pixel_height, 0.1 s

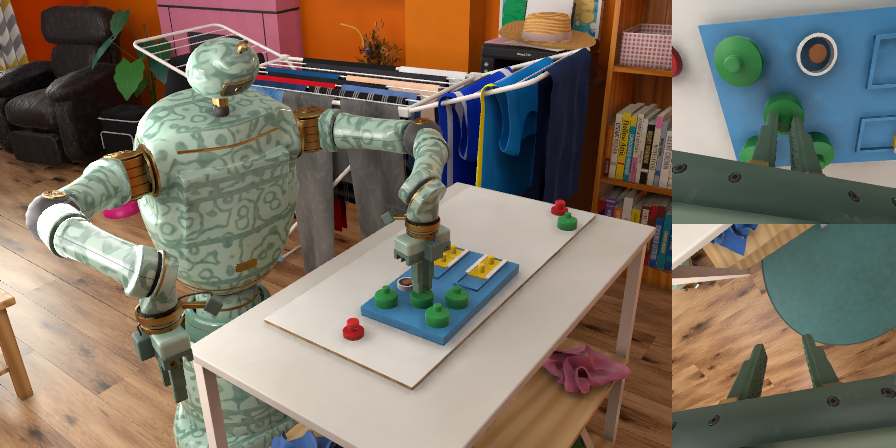R -303 681 854, 0 100 0, 55 0 -83, 41. L 136 711 1177, 0 100 0, 83 0 56, 14. Base. Camera 786, -3 43 90, 100 6 0

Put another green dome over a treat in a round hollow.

R173385106 L422286071500500500486 B500500500
